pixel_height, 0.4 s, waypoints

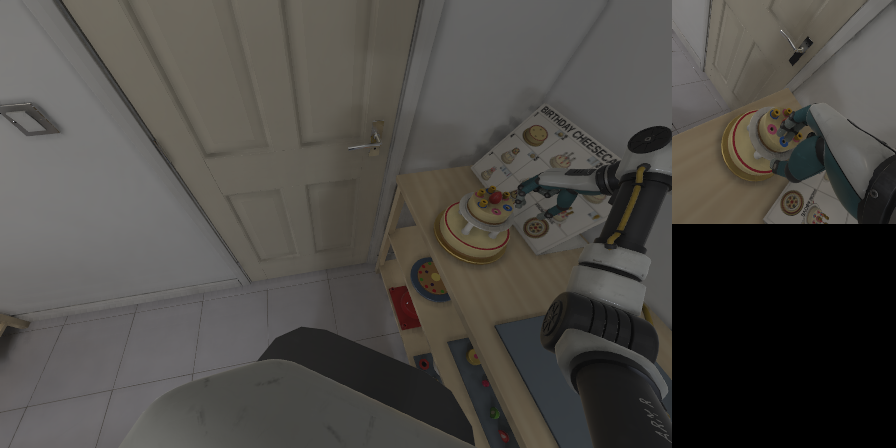R 476 465 389, -2 100 1, -59 -2 81, 34, tips 15 22 124, 24 71 126, 6 71 125, -10 40 66, -21 39 59. Base. Camera 695, 0 80 59, 100 0 0

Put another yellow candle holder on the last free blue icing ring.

R575233221499521500501t500500500i500500500m500500500r500501499l500500500 B500500501
